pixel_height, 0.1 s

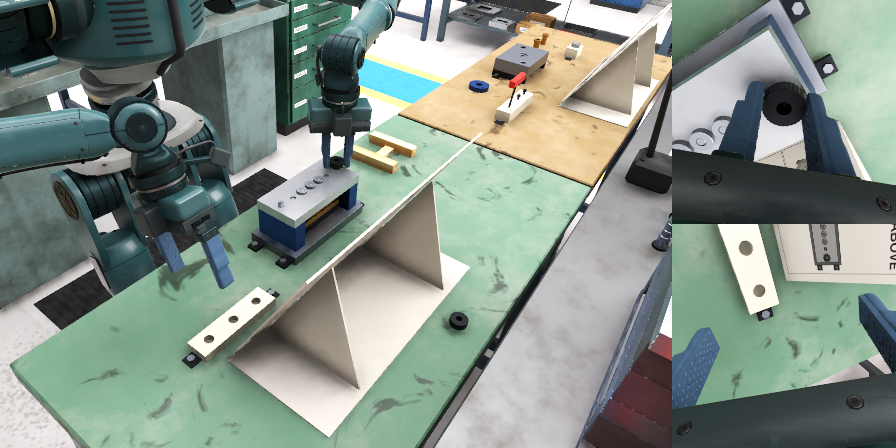R -166 498 503, 28 94 -21, 74 -35 -57, 104. L 25 530 847, 0 100 0, 99 0 15, 29. Base. Camera 644, 3 63 78, 100 -5 0

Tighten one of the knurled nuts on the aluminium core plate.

R198268146 L336159114500522500487
